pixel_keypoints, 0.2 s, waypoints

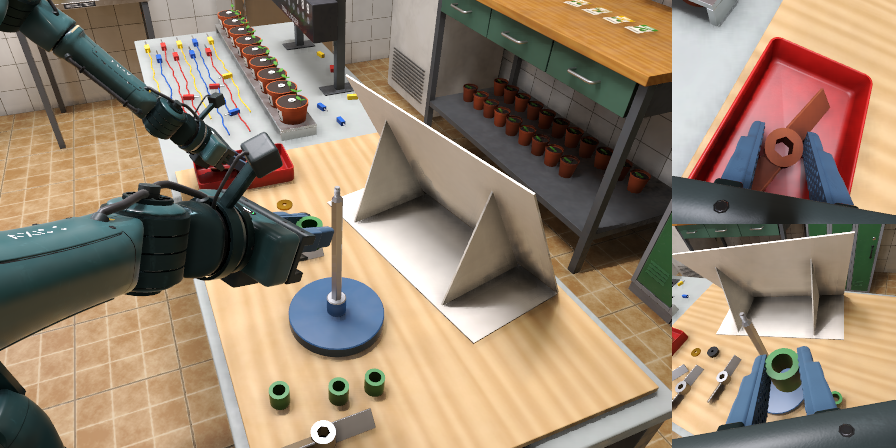R -28 6 558, 54 -4 84, 78 40 -48, 25. L -198 -128 1131, 59 33 74, 52 54 -66, 36. Camera 656, 0 -77 -63

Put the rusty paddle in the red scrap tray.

R393517500466502489480514511 L365373500414420498402400502
